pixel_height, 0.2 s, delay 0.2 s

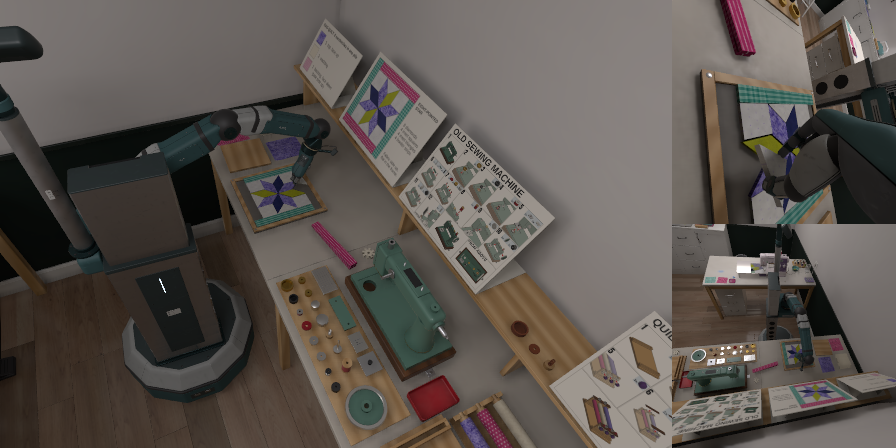R -70 1172 1255, -15 93 34, -51 22 -83, 19, tips 15 22 124, 15 68 126, 7 44 68. Base. Camera 1247, 5 75 66, 100 -7 0

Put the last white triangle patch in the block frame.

R299178069484518503485t500506499i501494499m500500500 B500500500
